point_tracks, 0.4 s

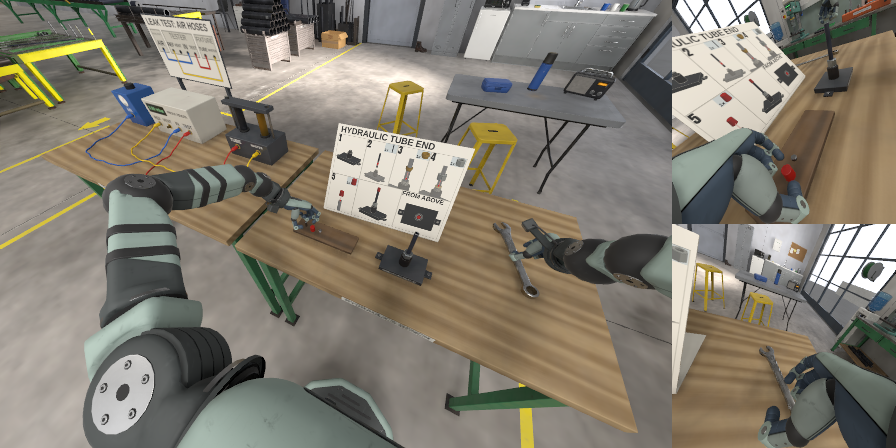R 445 64 547, -22 31 93, 86 -39 33, 22, tips 14 16 91, 13 63 92, 6 37 62, -8 34 55. L -91 8 740, 21 87 45, -87 37 -32, 19, tips 14 -17 91, 14 -61 92, 5 -37 62, -8 -34 55. Base. Head 25 49. Camera 612, 0 -65 -76
0: (576.8, 236.7, 0.436)
1: (512.0, 252.8, 0.540)
2: (521.9, 245.5, 0.554)
3: (0.014, 0.016, 0.091)
4: (0.013, 0.063, 0.092)
5: (0.006, 0.037, 0.062)
6: (-0.008, 0.034, 0.055)
10: (297.1, 191.7, 0.687)
11: (301.9, 227.8, 0.734)
12: (312.7, 223.3, 0.747)
13: (0.014, -0.017, 0.091)
14: (0.014, -0.061, 0.092)
15: (0.005, -0.037, 0.062)
16: (-0.008, -0.034, 0.055)
base: (0.000, 0.000, 0.000)
head: (0.442, 0.859)

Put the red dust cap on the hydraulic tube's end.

0: (584.5, 229.3, 0.391)
1: (512.0, 253.8, 0.486)
2: (517.9, 242.4, 0.506)
4: (0.014, 0.063, 0.092)
6: (-0.008, 0.034, 0.056)
10: (297.2, 191.9, 0.687)
11: (302.1, 228.0, 0.735)
12: (312.9, 223.5, 0.747)
13: (0.014, -0.017, 0.090)
14: (0.013, -0.062, 0.092)
16: (-0.008, -0.033, 0.055)
